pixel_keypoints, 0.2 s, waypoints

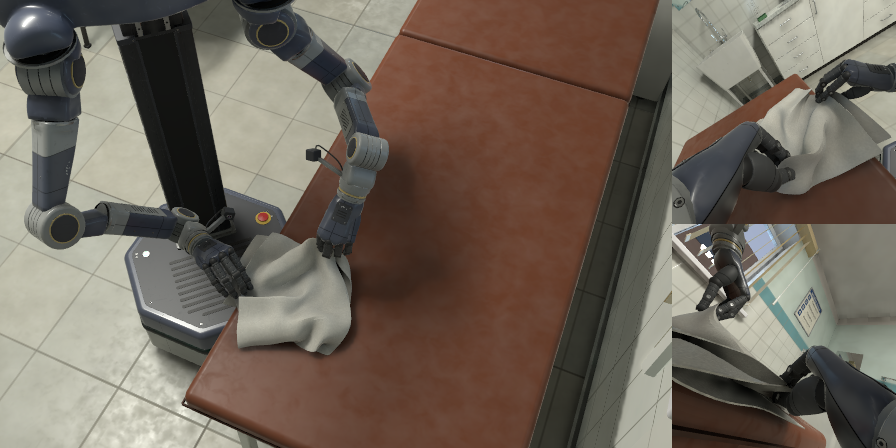R -194 134 1552, 58 81 -8, 26 -27 -93, 0, tips 16 37 126, 23 52 126, 6 53 127, -13 47 122, -28 49 109. L -21 47 1554, -13 53 84, 37 -76 54, 1, tips 15 -37 126, 22 -53 126, 4 -53 127, -13 -47 122, -28 -49 109. Camera 2073, 0 -57 -82

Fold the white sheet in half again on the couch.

R377515498410583497410582501t503539480i496479490m499487494r500500500l500500500 L500484500494526499491533501t504461480i497523489m501513493r500500500l500500500
